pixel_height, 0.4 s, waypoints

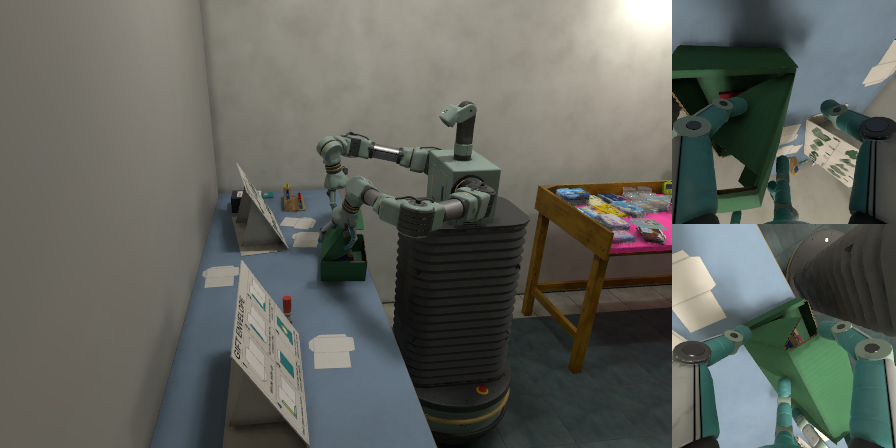R 24 697 1779, 20 98 3, 58 -9 -81, 86, tips 0 -50 147, 47 22 147, -43 25 147. L -6 735 1592, -36 87 34, -80 -10 -59, 94, tips 0 54 147, 49 -26 147, -46 -29 147. Base. Camera 896, 0 40 92, 100 0 0

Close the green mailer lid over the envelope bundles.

R344214181499500504497t500500500i493504500m500500500 L313242133491535489507t500503500i501496499m496500500 B500500500
